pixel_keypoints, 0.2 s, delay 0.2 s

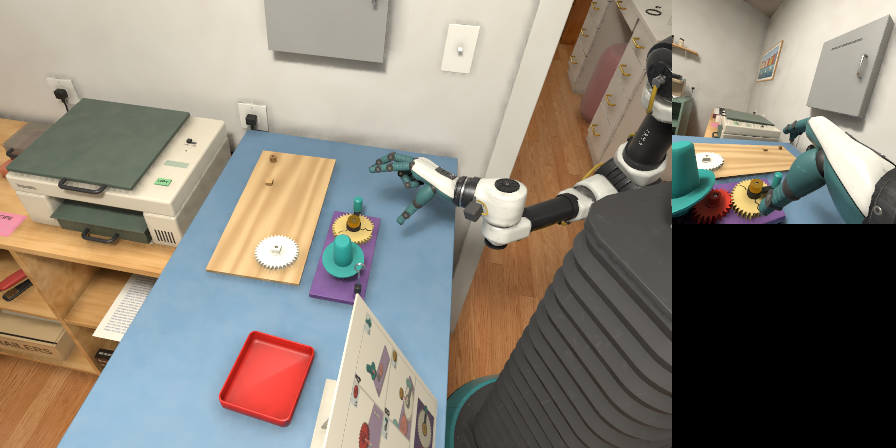R 108 -62 959, -75 35 56, -45 -89 -5, 96, tips 15 -12 123, 24 105 124, 6 106 125, -10 40 66, -21 39 59. Base. Camera 783, 2 -70 -71

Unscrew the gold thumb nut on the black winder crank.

R606422502566496501541420499t500500500i499500500r500500500l500500500 B500500500
